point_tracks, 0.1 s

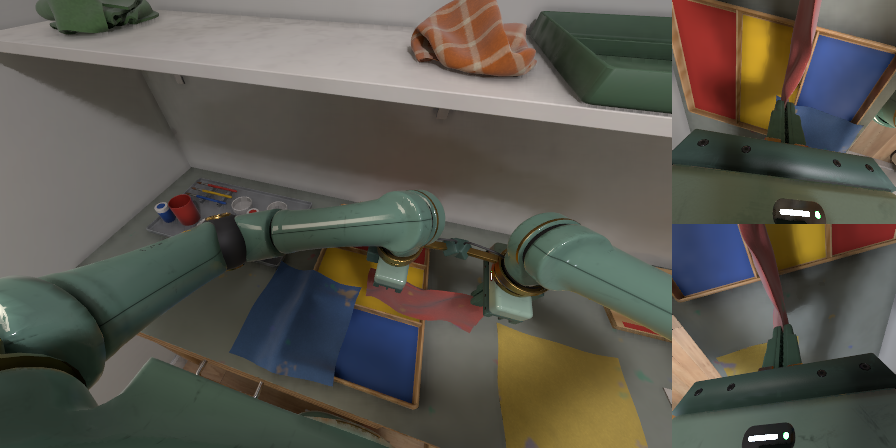R 270 141 474, 5 52 85, 29 -82 49, 2. L 105 102 507, 5 52 85, -30 82 -48, 2. Base. Head 17 49. Camera 615, 0 -66 -75
0: (512.6, 275.4, 0.372)
1: (477.5, 302.9, 0.468)
2: (477.6, 291.7, 0.479)
10: (395.8, 247.9, 0.404)
11: (385.4, 278.5, 0.502)
12: (387.6, 268.6, 0.512)
base: (0.000, 0.000, 0.000)
head: (0.299, 0.850)

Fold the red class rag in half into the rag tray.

0: (496.8, 256.0, 0.397)
1: (466.5, 280.5, 0.500)
2: (467.2, 271.0, 0.508)
10: (387.3, 230.2, 0.431)
11: (380.2, 258.3, 0.533)
12: (382.2, 249.8, 0.542)
head: (0.297, 0.849)
